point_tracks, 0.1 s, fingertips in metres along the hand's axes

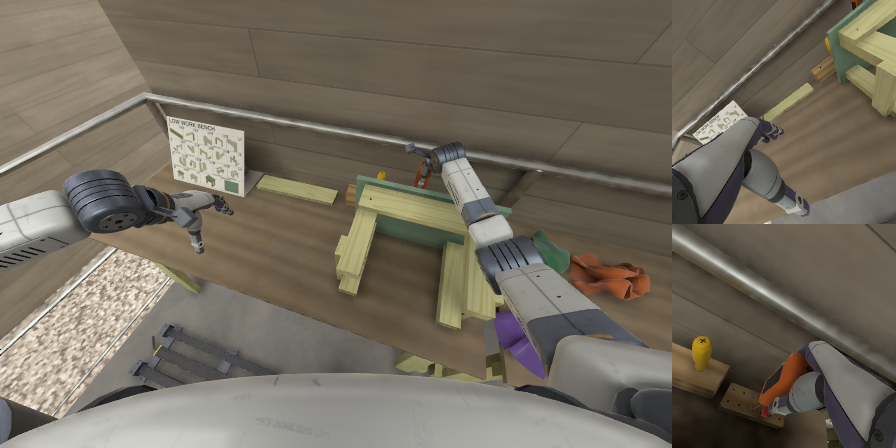R 318 -168 838, -8 52 85, 40 -76 50, 38, tips 12 17 128, 20 69 129, -4 69 135, -10 43 56, -22 42 51. L -292 11 541, 0 62 79, -25 76 -60, 96, tips 15 12 123, 21 -106 124, 4 -107 125, -13 -107 121, -28 -104 102. Base. Head 0 52. Camera 787, 0 -62 -79
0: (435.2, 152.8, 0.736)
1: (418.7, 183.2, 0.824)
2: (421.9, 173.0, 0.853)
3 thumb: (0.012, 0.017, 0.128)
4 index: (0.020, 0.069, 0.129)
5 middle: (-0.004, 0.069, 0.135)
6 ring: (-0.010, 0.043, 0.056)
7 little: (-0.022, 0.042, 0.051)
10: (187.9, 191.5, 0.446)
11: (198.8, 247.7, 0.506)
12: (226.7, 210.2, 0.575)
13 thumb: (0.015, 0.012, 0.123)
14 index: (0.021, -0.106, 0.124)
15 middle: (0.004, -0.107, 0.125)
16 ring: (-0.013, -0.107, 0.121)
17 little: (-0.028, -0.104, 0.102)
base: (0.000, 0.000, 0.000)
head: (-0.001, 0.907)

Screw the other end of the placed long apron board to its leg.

0: (433.9, 154.3, 0.744)
1: (418.1, 182.9, 0.835)
2: (420.5, 175.4, 0.856)
3 thumb: (0.013, 0.033, 0.127)
4 index: (0.020, 0.061, 0.127)
5 middle: (-0.001, 0.058, 0.133)
7 little: (-0.021, 0.041, 0.051)
10: (187.6, 191.6, 0.446)
11: (198.7, 247.8, 0.506)
12: (226.5, 210.4, 0.575)
13 thumb: (0.015, 0.013, 0.122)
17 little: (-0.028, -0.105, 0.102)
head: (-0.003, 0.907)
